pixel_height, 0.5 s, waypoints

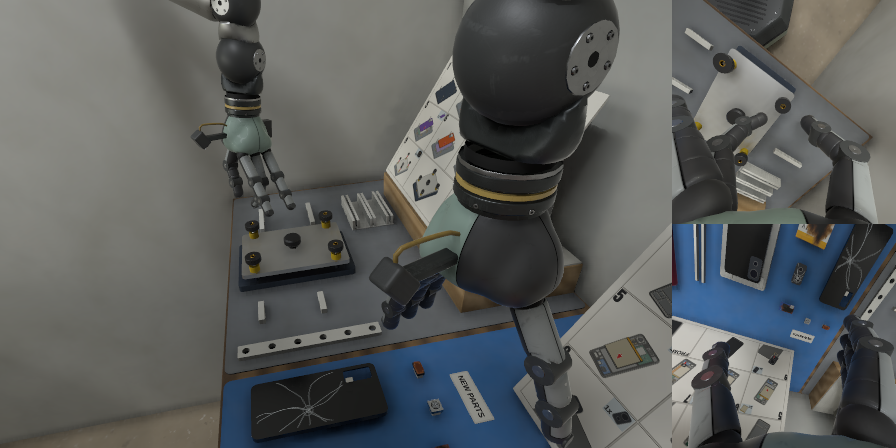R 99 271 225, 0 100 0, -57 0 82, 126, tips 0 -75 145, 23 74 147, 0 74 147, -23 74 147. L -181 334 657, -11 99 -9, -69 -1 72, 38, tips 0 29 145, 23 -103 129, 0 -27 147, -23 -102 130. Base. Camera 464, -3 53 85, 100 5 0

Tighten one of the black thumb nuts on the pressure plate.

R470352193t500500500i500500500m500500500r500500500 L245187143511398497501t500500500i500500500m500500500r500500500 B500500500
